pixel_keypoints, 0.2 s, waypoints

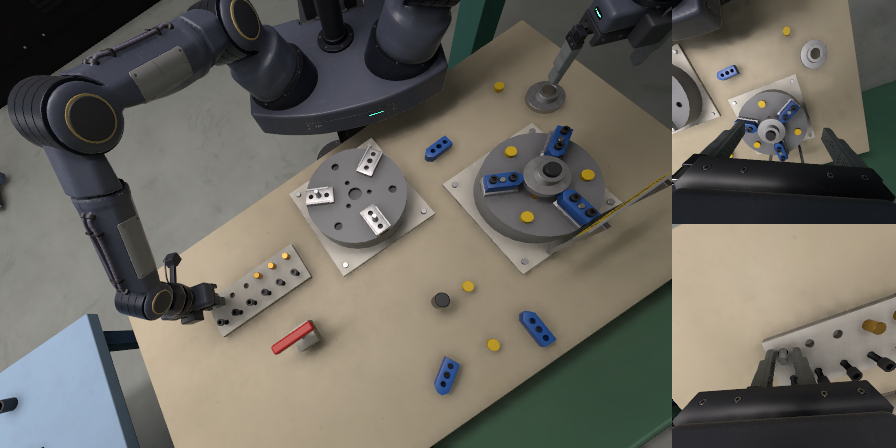R -297 195 771, 20 28 94, 93 -35 -9, 25. L 410 -250 495, 19 29 94, 97 -19 -14, 110. Base. Camera 763, -19 -29 -94

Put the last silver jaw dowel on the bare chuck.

R347613500375620499382616502 L816152500 B500500500
